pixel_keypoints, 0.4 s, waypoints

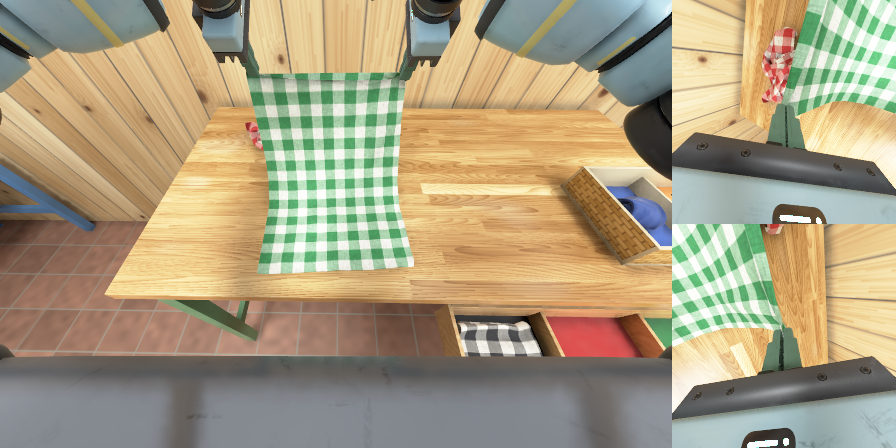R 138 -301 440, 0 10 100, 0 -100 10, 2. L -164 -305 437, 1 9 100, 0 100 -9, 0. Base. Head 0 55. Camera 1245, 0 -57 -82

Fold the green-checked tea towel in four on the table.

R593175522568276518567256516 L386168524417267520417256517 B500500500
